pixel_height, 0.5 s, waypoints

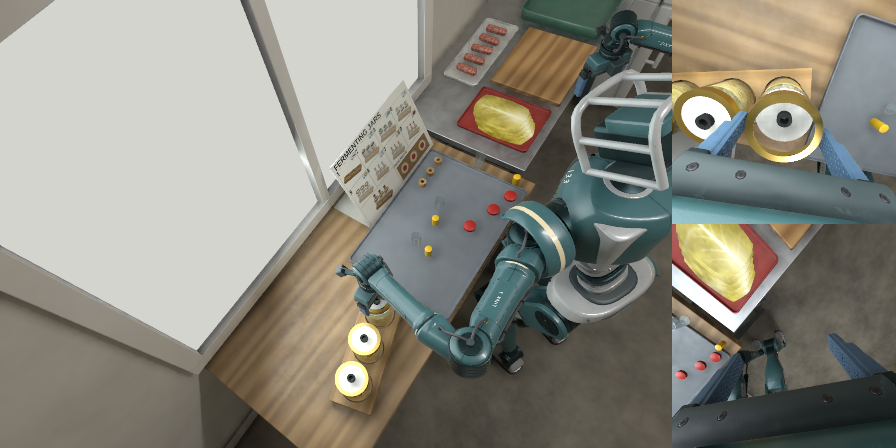R 617 1115 1030, 0 100 0, 94 0 34, 110. L -88 1215 429, 0 100 0, 58 0 82, 92. Base. Camera 1400, -14 87 48, 99 16 0

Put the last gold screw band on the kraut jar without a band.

R595084285 L375298175500500500490
